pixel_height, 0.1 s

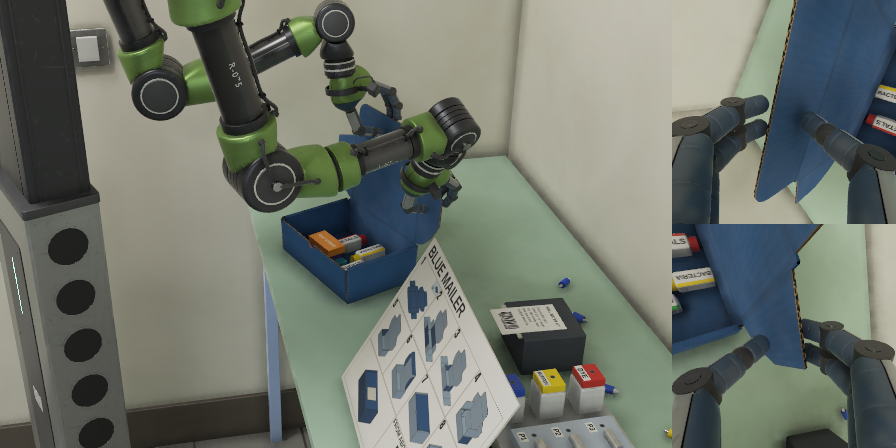R 183 854 1627, 22 77 59, 87 -43 25, 23, tips 0 -21 146, 12 19 147, -12 20 147. L 98 755 1775, 63 74 25, -56 65 -51, 25, tips 0 21 145, 12 -21 146, -12 -21 146. Base. Camera 1043, 0 48 87, 100 0 0

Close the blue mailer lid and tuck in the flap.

R432202188500500500490t500505500i500494500m500494500 L384122287501500501492t500495500i500504500m500505500
